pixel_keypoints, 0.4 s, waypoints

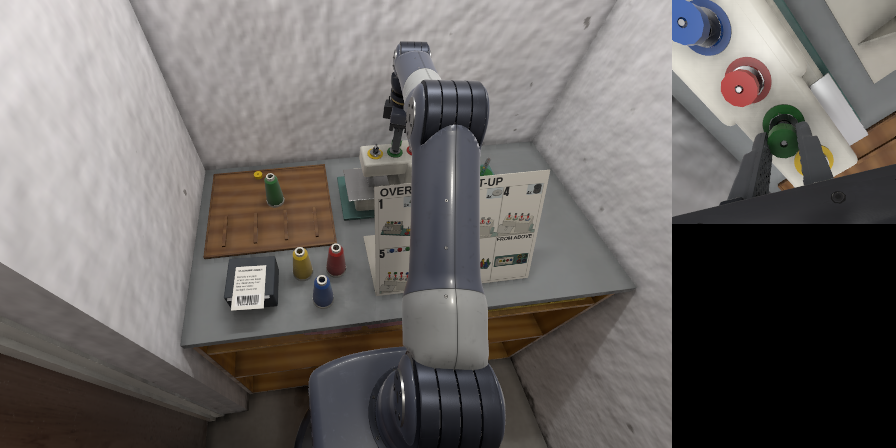R 165 -224 896, 1 59 81, -23 79 -57, 25. Base. Head -7 54. Camera 818, 0 -59 -81

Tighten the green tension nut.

R565317500563373490553379510 E500500
